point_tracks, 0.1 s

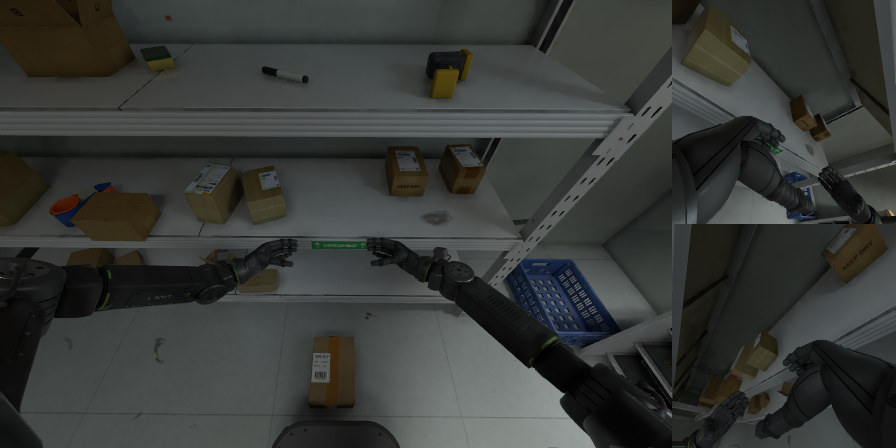R 94 72 675, -100 1 0, -1 -51 86, 75, tips 12 -4 104, 17 83 105, 3 83 105, -10 84 102, -23 82 89. L -114 74 673, 100 -1 1, 1 51 -86, 75, tips 13 5 105, 17 -82 105, 3 -83 105, -11 -83 102, -23 -82 89. Base. Head 0 49. Camera 1378, 0 -66 -75
0: (418.8, 250.4, 0.675)
1: (374.4, 262.9, 0.634)
2: (369.6, 240.6, 0.716)
3: (0.012, -0.004, 0.104)
4: (0.017, 0.083, 0.105)
5: (0.003, 0.083, 0.105)
6: (-0.010, 0.084, 0.102)
7: (-0.023, 0.082, 0.089)
10: (242.8, 252.2, 0.671)
11: (287.5, 263.9, 0.632)
12: (292.5, 241.3, 0.713)
13: (0.013, 0.005, 0.105)
14: (0.017, -0.082, 0.105)
15: (0.003, -0.083, 0.105)
16: (-0.011, -0.083, 0.102)
17: (-0.023, -0.082, 0.089)
base: (0.000, 0.000, 0.000)
head: (-0.003, 0.849)

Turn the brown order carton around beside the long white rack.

0: (418.9, 250.5, 0.675)
1: (374.5, 263.0, 0.634)
2: (369.7, 240.7, 0.716)
5: (0.004, 0.082, 0.105)
6: (-0.010, 0.083, 0.102)
7: (-0.024, 0.083, 0.088)
10: (242.8, 252.3, 0.671)
11: (287.5, 264.0, 0.631)
12: (292.5, 241.4, 0.713)
14: (0.018, -0.083, 0.105)
15: (0.004, -0.083, 0.105)
base: (0.005, 0.000, 0.000)
